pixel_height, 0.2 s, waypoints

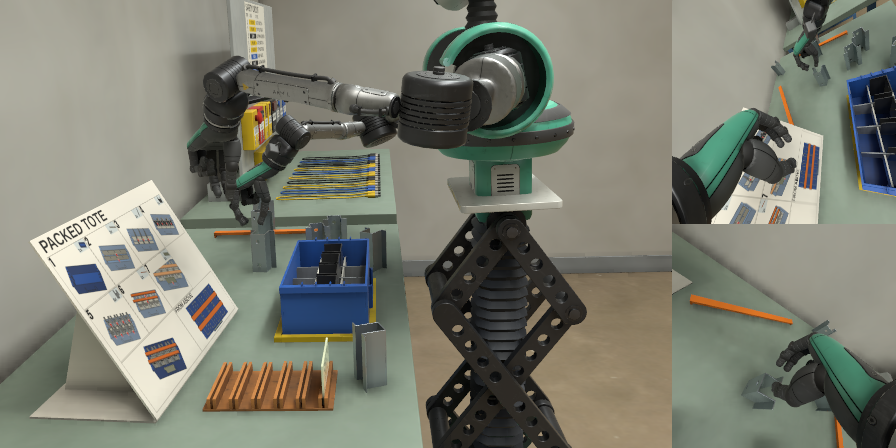R -207 386 1562, 0 100 0, -98 0 22, 24, tips 15 27 124, 24 66 126, 6 66 125, -10 40 66, -21 39 59. L -201 243 1197, 0 100 0, 46 1 -89, 24, tips 15 -27 124, 24 -67 125, 6 -66 125, -10 -40 66, -22 -39 59. Base. Camera 507, -1 25 97, 100 4 0

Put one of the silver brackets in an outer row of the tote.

R251223110500500500490t500506500i500495500m500495500r500500499l500500500 L225190264t500500500i500500500m500500500r500500499l501501500 B500500500
